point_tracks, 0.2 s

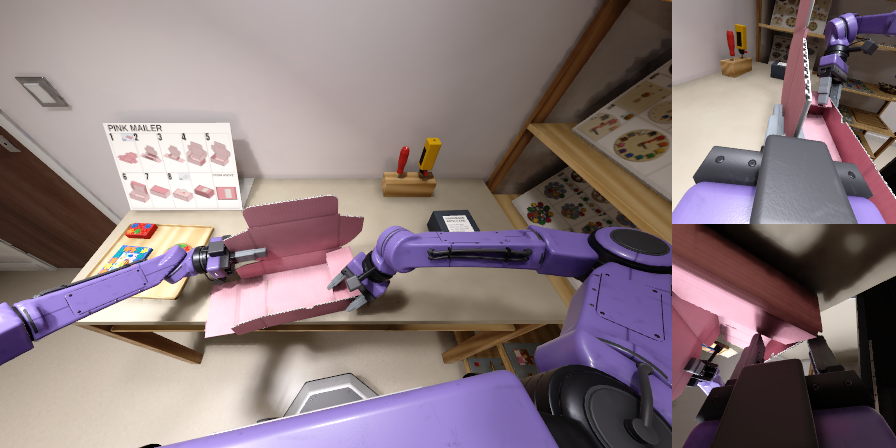R 16 178 562, -53 62 58, 68 72 -15, 60. L -193 68 584, 97 -15 17, 22 77 -60, 7. Base. Camera 617, 0 -64 -77
0: (371.5, 270.0, 0.493)
1: (330.7, 281.8, 0.568)
2: (352.5, 306.3, 0.556)
10: (211.9, 257.0, 0.563)
11: (261.2, 253.2, 0.576)
12: (260.9, 244.7, 0.592)
base: (0.000, 0.000, 0.000)

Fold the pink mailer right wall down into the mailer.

0: (368.5, 269.7, 0.495)
1: (330.4, 284.2, 0.571)
2: (352.3, 307.0, 0.557)
10: (212.4, 257.6, 0.565)
11: (261.4, 252.8, 0.579)
12: (261.2, 246.2, 0.591)
